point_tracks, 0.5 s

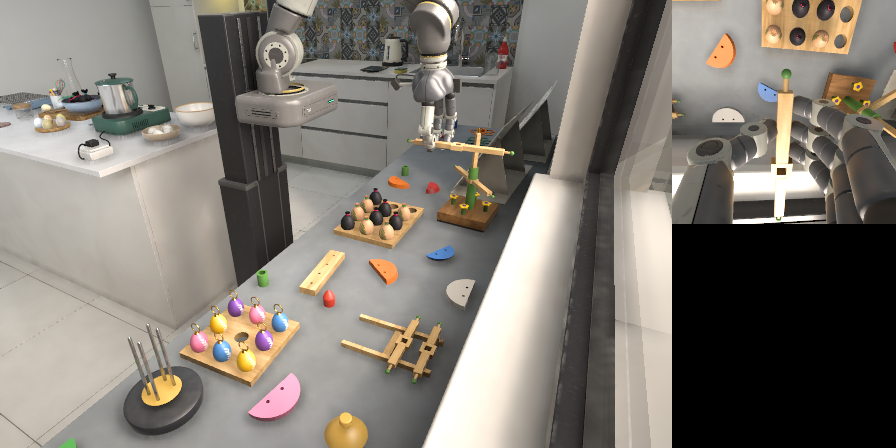R 242 -211 1062, 11 85 52, 48 -50 72, 10, tips 0 -18 176, 30 16 178, 0 15 178, -30 16 178. Base. Camera 1451, -3 -88 -48
0: (432.2, 90.4, 0.999)
1: (429.9, 141.0, 1.051)
2: (433.7, 136.6, 1.073)
3: (0.000, -0.018, 0.176)
4: (0.030, 0.016, 0.178)
5: (0.000, 0.015, 0.178)
6: (-0.030, 0.016, 0.178)
base: (0.000, 0.000, 0.000)

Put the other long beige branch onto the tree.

0: (446.6, 79.6, 1.057)
1: (444.3, 127.1, 1.115)
2: (443.7, 124.3, 1.131)
3: (0.000, -0.004, 0.171)
4: (0.030, 0.009, 0.176)
5: (0.000, 0.006, 0.174)
6: (-0.030, 0.008, 0.175)
